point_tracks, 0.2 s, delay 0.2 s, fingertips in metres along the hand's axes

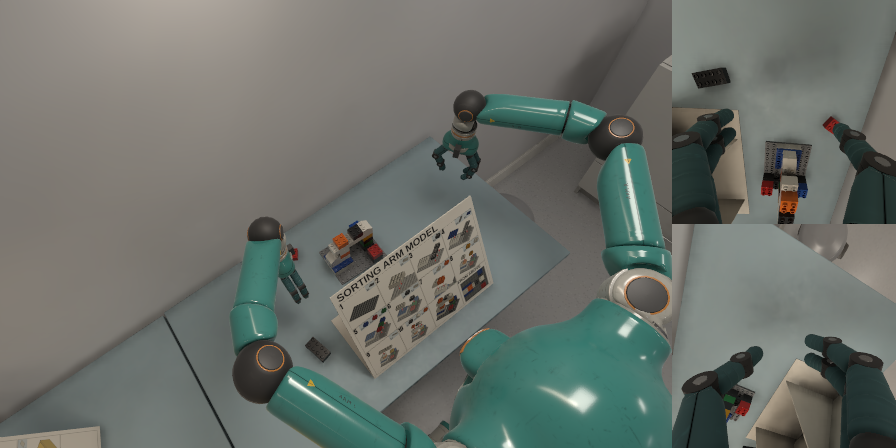R 328 -152 1172, 9 51 86, 91 31 -27, 46, tips 0 -32 145, 12 31 147, -12 31 146. L -123 138 1072, 9 50 86, -58 -67 46, 110, tips 0 64 146, 12 -63 147, -12 -63 147. Base. Camera 1932, -9 -51 -86
0: (460.2, 138.9, 1.069)
1: (441.4, 165.1, 1.181)
2: (464.7, 171.5, 1.163)
3 thumb: (0.000, -0.032, 0.145)
4 index: (0.012, 0.031, 0.147)
5 middle: (-0.012, 0.031, 0.146)
10: (276.5, 256.8, 0.968)
11: (273.4, 259.1, 1.101)
12: (300.6, 296.4, 1.042)
13 thumb: (0.000, 0.064, 0.146)
14 index: (0.012, -0.063, 0.147)
15 middle: (-0.012, -0.063, 0.147)
base: (0.000, 0.000, 0.000)

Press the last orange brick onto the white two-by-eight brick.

0: (460.1, 139.0, 1.070)
1: (441.4, 165.2, 1.182)
2: (464.7, 171.5, 1.164)
10: (272.0, 260.8, 0.966)
11: (269.2, 262.6, 1.099)
12: (296.6, 300.2, 1.040)
